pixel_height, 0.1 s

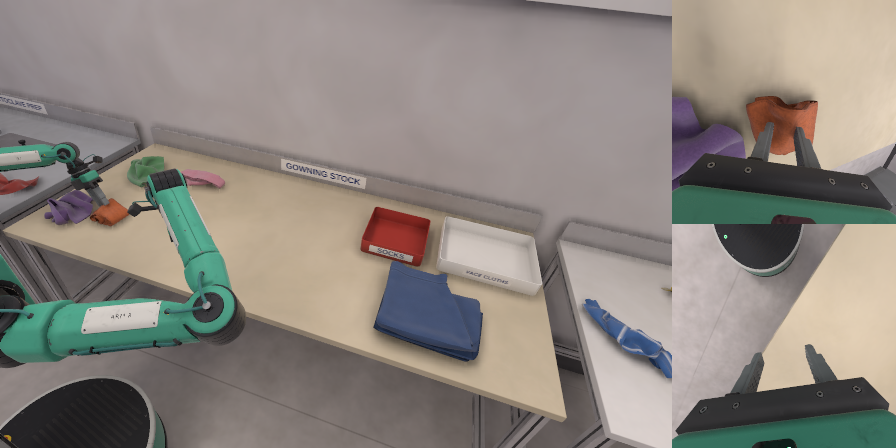R -381 703 741, 0 100 1, -41 -1 91, 61. L -844 845 1121, 39 90 -17, 82 -43 -37, 30. Base. Camera 901, 4 62 78, 100 -7 0

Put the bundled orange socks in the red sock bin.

R183246198500500500500 L100199066503500506505 B500500500
